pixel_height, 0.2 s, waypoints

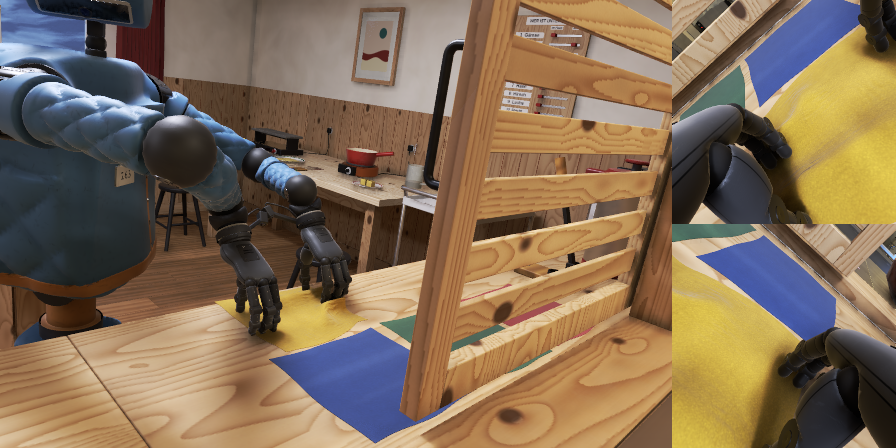R -99 423 887, 0 100 -1, 67 -1 -74, 74, tips 16 1 124, 28 92 125, 6 91 124, -17 93 121. L 11 422 1035, 1 100 -1, -67 2 74, 55, tips 17 -12 123, 27 -84 125, 6 -84 125, -16 -84 122. Camera 439, 3 25 97, 99 -12 0

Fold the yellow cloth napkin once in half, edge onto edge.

R253315013500500500501t500500500i500500500m500501501r500500500 L313291011500500500529t501522499i501492500m500491500r500492500
